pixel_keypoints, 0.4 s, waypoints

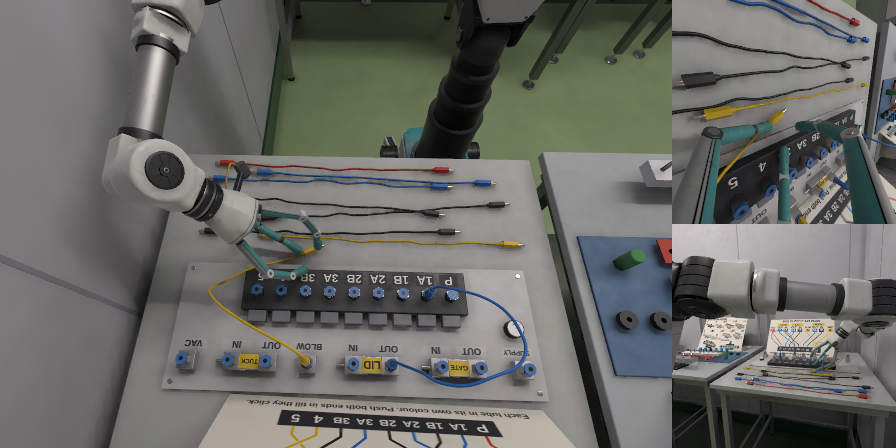R -56 55 658, 61 41 68, 61 30 -73, 39, tips 0 -26 200, 23 13 200, -22 13 200. Base. Camera 654, -1 -43 -90

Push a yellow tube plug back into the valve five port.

R418501503461533500477548506t500501500i498499499m502499500 B500500500
